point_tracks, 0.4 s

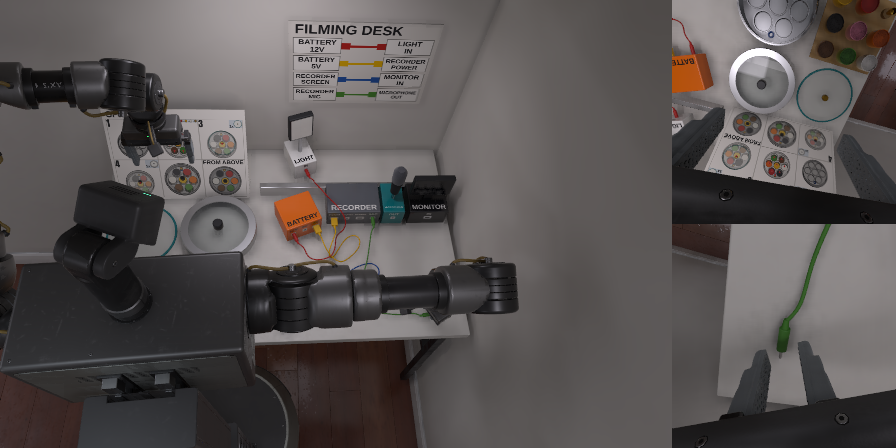R 277 257 1423, 10 39 91, -53 -76 38, 28. L -392 -149 1097, -8 49 87, -99 6 -12, 110. Base. Camera 1381, 8 -49 -87
0: (432.6, 299.8, 1.313)
1: (433.9, 316.7, 1.413)
2: (424.0, 303.2, 1.432)
10: (149.4, 121.7, 0.993)
11: (133.1, 158.6, 1.089)
12: (192.2, 156.2, 1.104)
base: (0.000, 0.000, 0.000)

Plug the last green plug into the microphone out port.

0: (431.1, 301.5, 1.326)
1: (433.2, 319.0, 1.425)
2: (422.5, 304.1, 1.445)
10: (149.4, 121.7, 0.993)
11: (133.1, 158.6, 1.089)
12: (192.2, 156.2, 1.105)
